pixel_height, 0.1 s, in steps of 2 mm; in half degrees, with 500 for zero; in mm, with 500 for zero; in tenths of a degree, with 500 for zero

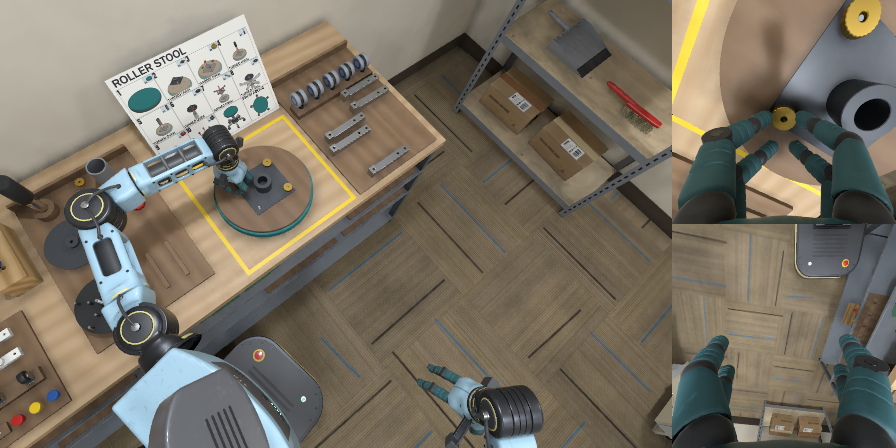R 309 813 -63, 0 100 0, -75 0 66, 112, tips 19 -66 131, 19 66 131, -19 66 131, -19 -66 131. L -205 1012 494, 0 100 0, 96 0 -27, 22, tips 19 19 131, 19 -19 131, -19 -14 130, -19 13 131. Base. Camera 1861, 8 93 35, 100 -9 0

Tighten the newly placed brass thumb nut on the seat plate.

R452398524500500500500 L232182425500574500484t500490496i500515494m500512494r500488494 B500500500
